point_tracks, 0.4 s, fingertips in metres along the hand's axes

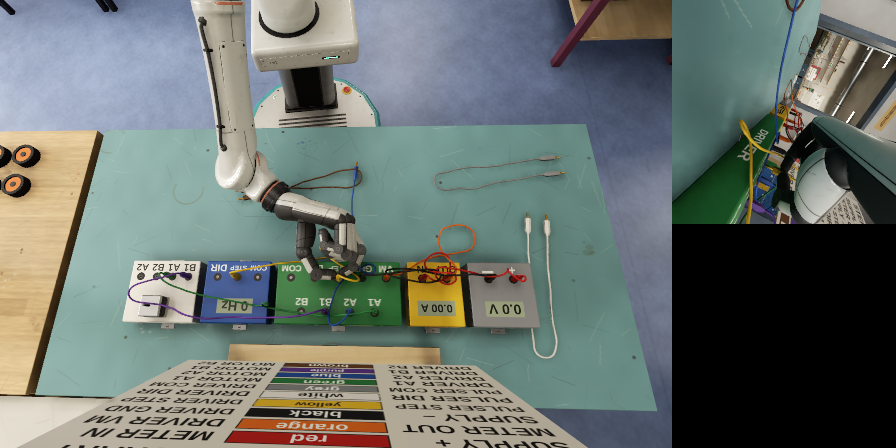R 8 111 683, 24 97 -5, 97 -24 3, 0, tips 24 54 155, 26 78 157, 9 64 88, -15 61 79, -31 59 72. Base. Camera 774, -5 -32 -95
0: (324.2, 220.4, 0.690)
1: (333.9, 280.2, 0.683)
2: (343.7, 277.8, 0.684)
3 thumb: (0.024, 0.054, 0.155)
4 index: (0.026, 0.078, 0.157)
5 middle: (0.009, 0.064, 0.088)
6 ring: (-0.015, 0.061, 0.079)
7 little: (-0.031, 0.059, 0.072)
base: (0.000, 0.000, 0.000)

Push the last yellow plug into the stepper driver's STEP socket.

0: (323.2, 218.0, 0.691)
1: (332.9, 277.7, 0.685)
2: (342.6, 275.2, 0.686)
3 thumb: (0.025, 0.060, 0.152)
4 index: (0.027, 0.072, 0.154)
5 middle: (0.009, 0.064, 0.089)
6 ring: (-0.015, 0.062, 0.079)
